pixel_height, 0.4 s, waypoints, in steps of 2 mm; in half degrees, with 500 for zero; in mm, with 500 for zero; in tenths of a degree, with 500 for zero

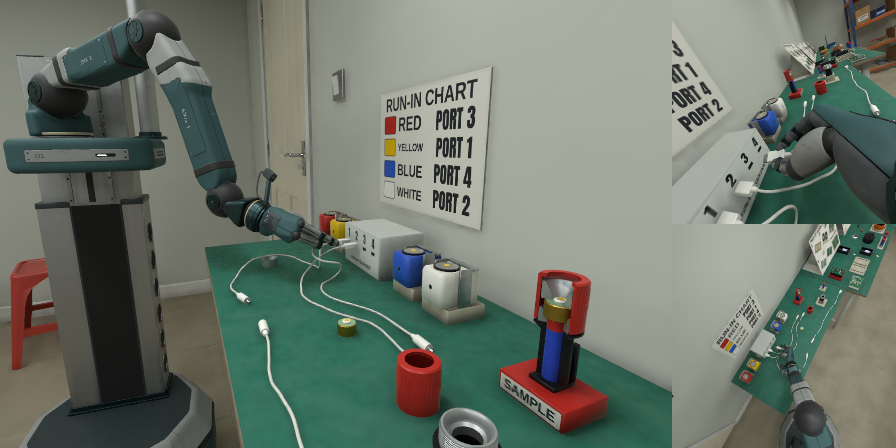R -13 184 709, 86 44 26, 29 0 -96, 3, tips 12 34 124, 17 59 125, 6 45 62. Base. Camera 1060, 0 21 98, 100 1 0

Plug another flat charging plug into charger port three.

R330245433500500500497t508516495i501485495m500501499 B500500500
